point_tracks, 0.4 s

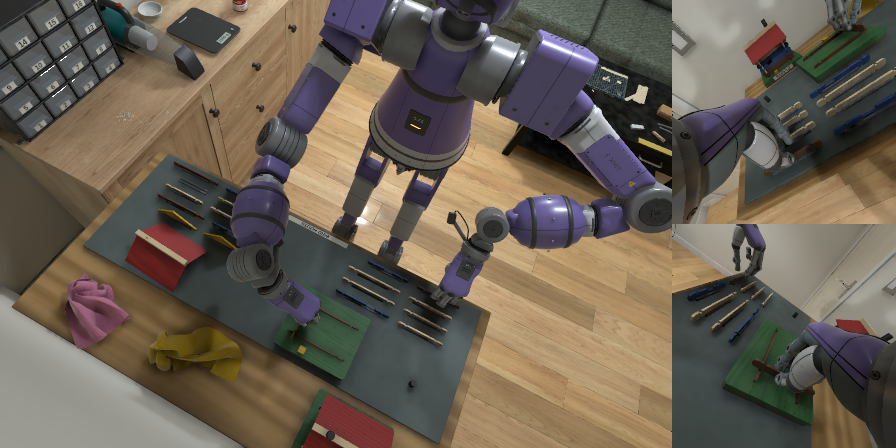R -72 208 914, -2 51 86, 87 43 -23, 0, tips 15 39 124, 24 52 126, 6 53 125, -10 42 56. L 262 171 985, -14 51 85, 44 -74 51, 13, tips 15 -33 125, 23 -61 126, 6 -60 125, -10 -40 66. Base. Camera 970, 11 -46 -88
0: (301.5, 294.0, 0.810)
1: (300.8, 309.8, 0.916)
2: (308.1, 313.9, 0.911)
3: (0.015, 0.039, 0.124)
4: (0.024, 0.052, 0.126)
5: (0.006, 0.053, 0.125)
6: (-0.010, 0.042, 0.056)
10: (457.8, 271.5, 0.883)
11: (440.6, 285.4, 0.993)
12: (436.7, 296.1, 0.977)
13: (0.015, -0.033, 0.125)
14: (0.023, -0.061, 0.126)
15: (0.006, -0.060, 0.125)
16: (-0.010, -0.040, 0.066)
base: (0.000, 0.000, 0.000)

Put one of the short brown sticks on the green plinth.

0: (301.8, 295.4, 0.819)
1: (301.0, 310.9, 0.925)
2: (308.3, 315.0, 0.920)
3: (0.016, 0.050, 0.120)
4: (0.022, 0.046, 0.123)
5: (0.005, 0.047, 0.122)
10: (457.8, 271.5, 0.883)
11: (440.6, 285.5, 0.993)
12: (436.7, 296.0, 0.977)
14: (0.024, -0.061, 0.125)
15: (0.006, -0.061, 0.125)
16: (-0.010, -0.040, 0.065)
